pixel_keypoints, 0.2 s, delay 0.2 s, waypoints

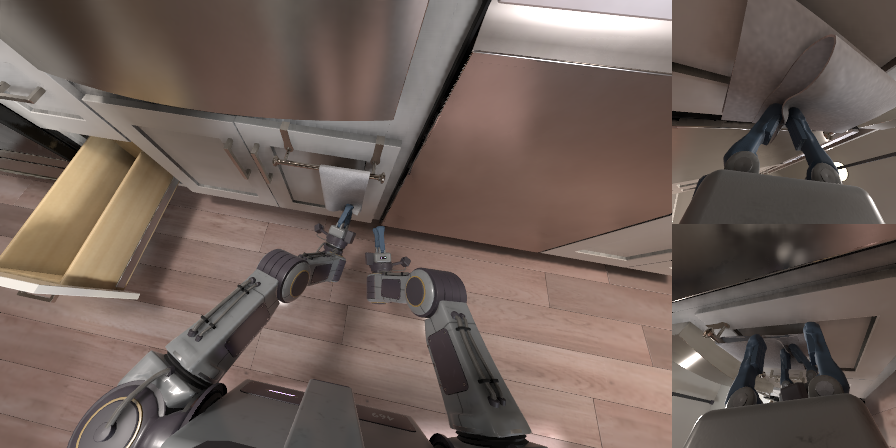R 130 24 684, -5 -99 11, -1 11 99, 43. L 42 -46 680, 38 -92 -6, -35 -8 -93, 3. Base. Camera 946, 0 -36 -93

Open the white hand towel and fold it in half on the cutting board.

R544570500 L482540427495480449502486449 B500500500
